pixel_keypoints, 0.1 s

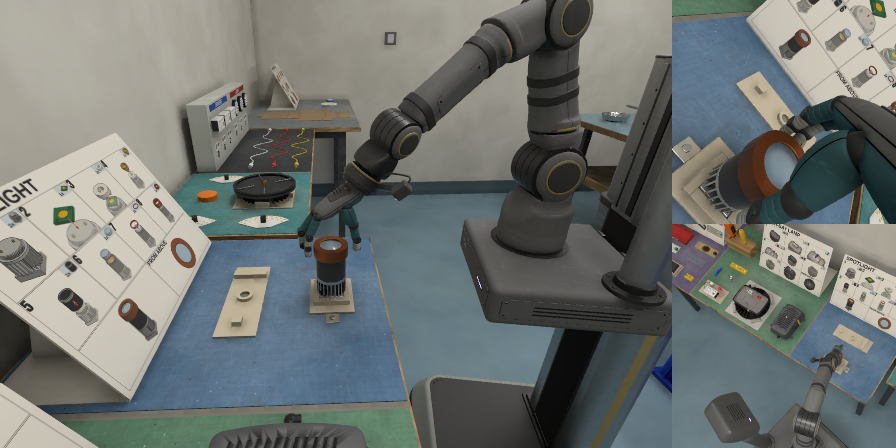R -7 41 635, 1 89 46, -99 9 -14, 72, tips 13 -3 105, 18 81 105, 3 81 106. Base. Camera 1256, 0 -89 -45

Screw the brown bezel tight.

R493436502516524518471541485t500500500i500500500m500500500 B500500500
